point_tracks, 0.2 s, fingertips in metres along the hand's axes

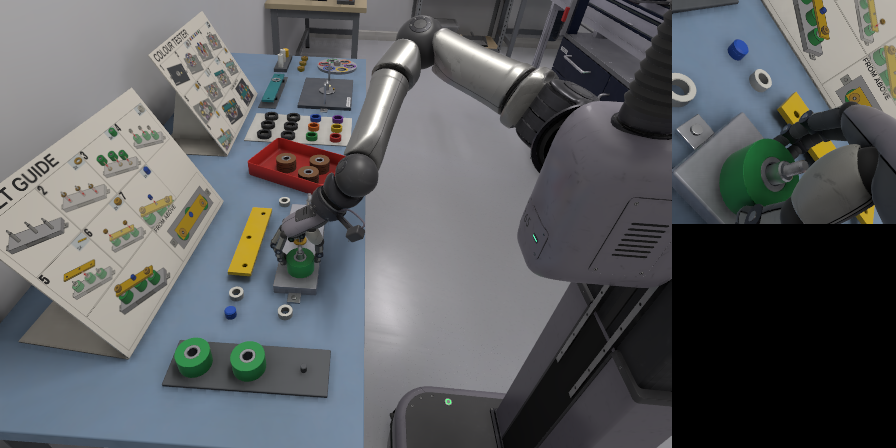R -68 63 771, -3 77 64, -100 -2 -3, 48, tips 12 7 105, 20 68 106, 5 68 106, -8 37 47. Base. Camera 1396, 3 -77 -64
0: (296.4, 205.6, 0.694)
1: (316.6, 256.9, 0.772)
2: (279.9, 256.4, 0.770)
3 thumb: (0.012, 0.007, 0.105)
4 index: (0.020, 0.068, 0.106)
5 middle: (0.005, 0.068, 0.106)
6 ring: (-0.008, 0.037, 0.047)
base: (0.000, 0.000, 0.000)

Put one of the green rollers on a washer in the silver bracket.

0: (295.8, 195.9, 0.677)
1: (318.3, 249.3, 0.756)
2: (277.1, 248.7, 0.753)
3 thumb: (0.012, 0.003, 0.105)
4 index: (0.020, 0.071, 0.106)
5 middle: (0.005, 0.072, 0.106)
6 ring: (-0.008, 0.036, 0.047)
